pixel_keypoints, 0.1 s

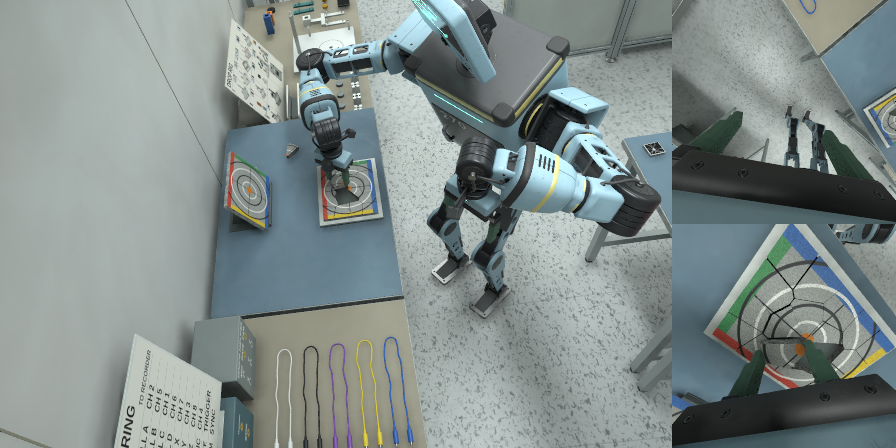R 6 -145 1644, 15 58 80, 84 35 -41, 54. L 305 -5 1172, 15 57 81, -64 -56 52, 110. Base. Camera 2158, -15 -57 -80

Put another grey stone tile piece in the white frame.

R496393499493427498511437500
